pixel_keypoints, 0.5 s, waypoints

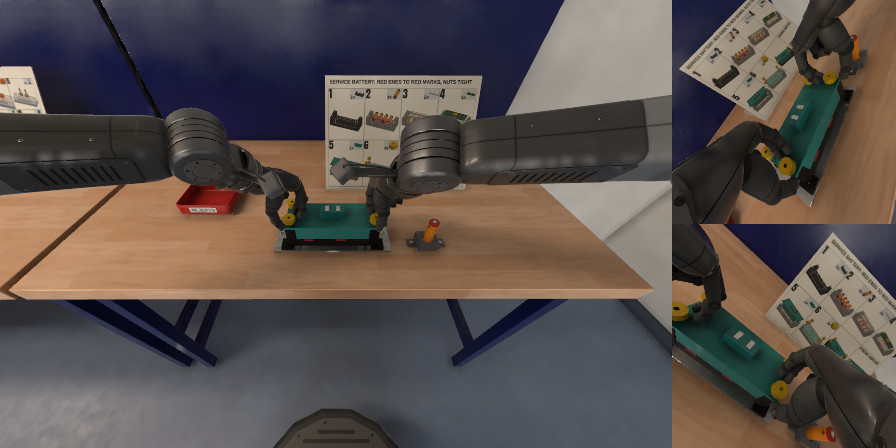R 87 -15 475, 0 70 71, -7 -71 70, 34, tips 15 22 124, 24 71 125, 7 70 125, -10 40 66, -21 39 60. L -99 -13 475, 0 70 71, -56 59 -58, 34, tips 15 -22 124, 24 -71 126, 7 -71 126, -10 -40 66, -22 -39 59. Base. Head 0 36. Camera 412, 0 -70 -71

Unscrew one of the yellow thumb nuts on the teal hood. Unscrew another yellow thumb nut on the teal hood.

R549415503530500510547479495t500500500i500500500m500501500r500501500l500500499 L442415503438491529467487476t500500500i500500500m500500500r500500500l500500500 B500500500
